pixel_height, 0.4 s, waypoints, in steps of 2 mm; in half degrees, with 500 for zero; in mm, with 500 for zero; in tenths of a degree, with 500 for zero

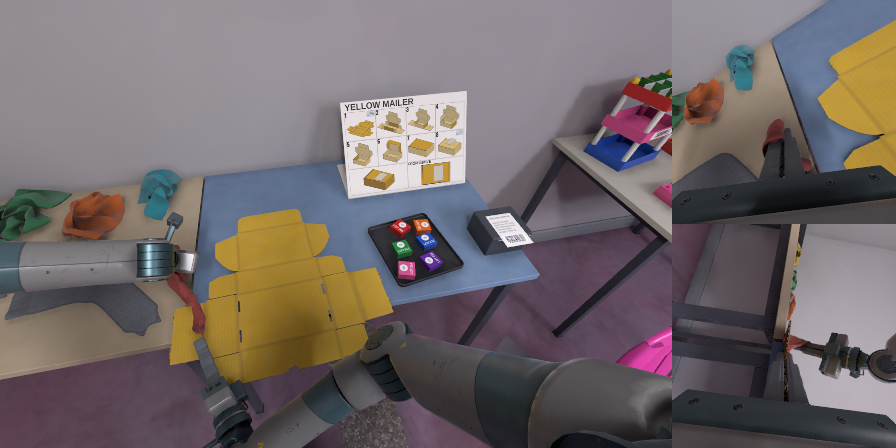R -305 729 305, -56 -1 83, 0 -100 -1, 3. L -414 675 516, -30 75 59, 94 32 6, 3. Base. Camera 1513, 0 73 69, 100 0 0

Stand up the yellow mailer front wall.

R198345400498500502498 L176254418500500500497 B500500500
